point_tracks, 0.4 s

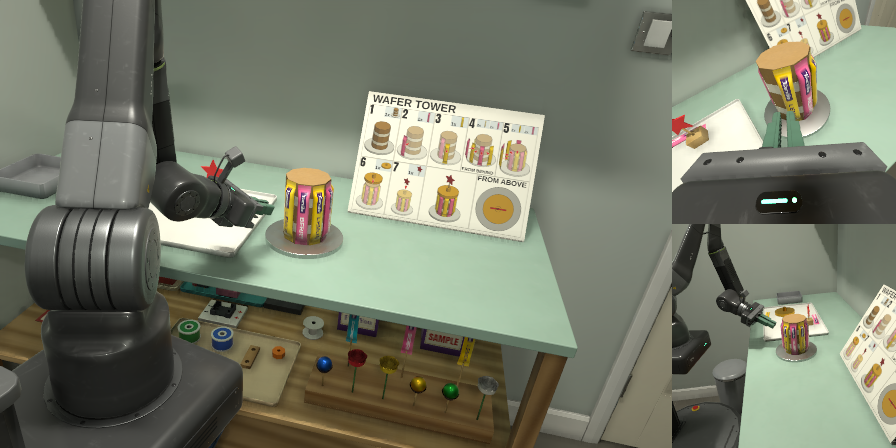R -140 -33 1030, 53 8 85, 71 50 -49, 7. Base. Camera 561, 9 -88 -46
0: (220.3, 199.0, 0.928)
1: (259.3, 202.8, 1.036)
2: (268.2, 209.6, 1.023)
base: (0.000, 0.000, 0.000)

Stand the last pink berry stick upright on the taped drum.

0: (211.8, 183.4, 0.922)
1: (243.1, 192.3, 1.037)
2: (249.0, 199.0, 1.030)
